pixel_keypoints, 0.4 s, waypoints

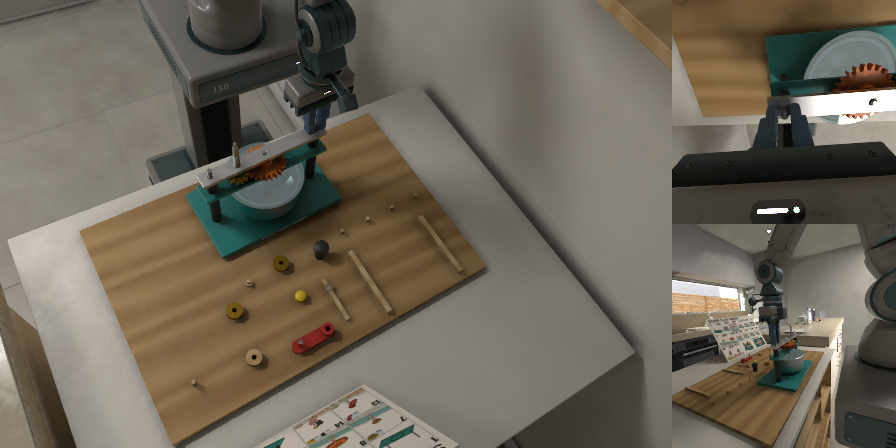R -38 -181 982, -11 49 87, -83 44 -35, 14. Base. Camera 954, 11 -49 -87

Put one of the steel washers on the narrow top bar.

R484283506485349504471357506 B500500500
